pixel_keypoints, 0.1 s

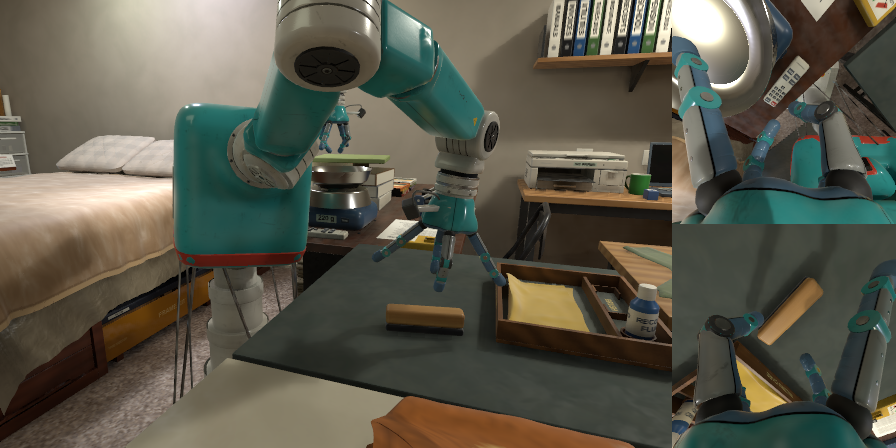R 155 78 638, -14 96 25, 16 -23 96, 61, tips 0 -37 123, 95 0 110, 0 37 123, -92 0 112. L -4 -225 1253, 0 97 23, 92 9 -39, 18, tips 0 16 123, 94 0 110, 0 -16 123, -93 0 111. Base. Camera 1095, 0 -97 -23

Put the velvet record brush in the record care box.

R609473508595601505591571511t500500500i502500499m500501499r496500496 L498326500505387499491387501t500500500i503500498m500500500r497500497 B500500500
